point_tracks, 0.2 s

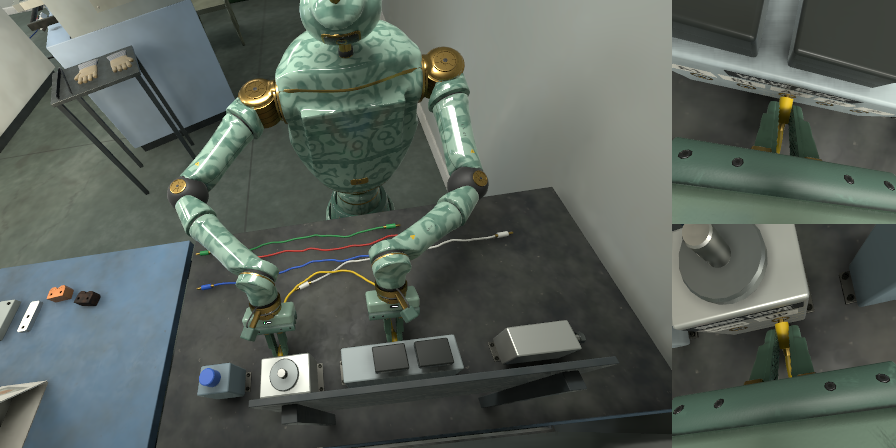R -135 303 735, 15 90 40, -99 14 6, 13. L 137 262 720, 13 90 42, -99 13 2, 13. Base. Camera 809, -12 -55 -83
0: (267.0, 309.5, 0.687)
1: (285.9, 347.9, 0.734)
2: (272.4, 349.6, 0.736)
10: (390.6, 293.3, 0.670)
11: (386.1, 335.0, 0.720)
12: (400.1, 333.3, 0.720)
base: (0.000, 0.000, 0.000)

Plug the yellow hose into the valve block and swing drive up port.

0: (266.8, 314.7, 0.682)
1: (283.0, 354.2, 0.727)
2: (274.9, 355.3, 0.728)
10: (391.5, 298.5, 0.665)
11: (389.8, 340.6, 0.713)
12: (398.3, 339.6, 0.713)
